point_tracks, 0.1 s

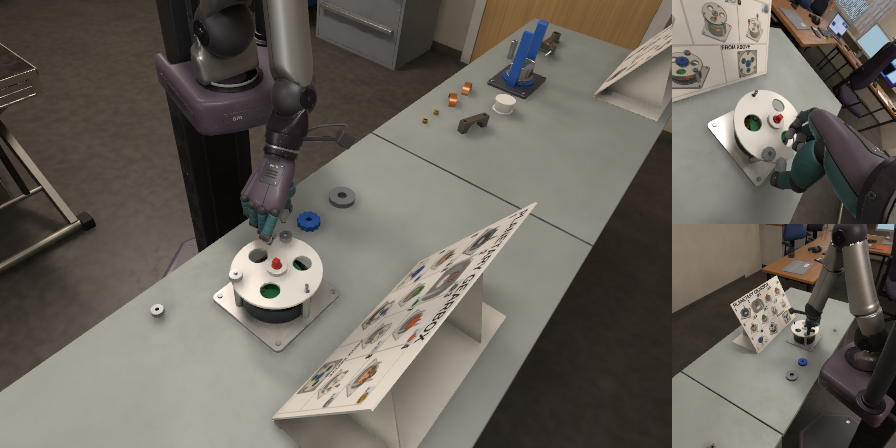R -105 13 862, -6 70 71, -32 66 -68, 19, tips 17 23 106, 17 70 108, 6 43 74, -10 40 66, -21 39 60. Base. Camera 1518, 7 -70 -71
0: (274.7, 178.8, 0.777)
1: (280.8, 223.4, 0.875)
2: (271.9, 237.8, 0.849)
3: (0.017, 0.023, 0.106)
4: (0.017, 0.070, 0.108)
5: (0.006, 0.043, 0.074)
6: (-0.010, 0.040, 0.066)
7: (-0.021, 0.039, 0.060)
base: (0.000, 0.000, 0.000)

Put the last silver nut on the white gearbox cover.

0: (247.6, 180.5, 0.752)
1: (256.6, 226.0, 0.850)
2: (247.4, 241.3, 0.824)
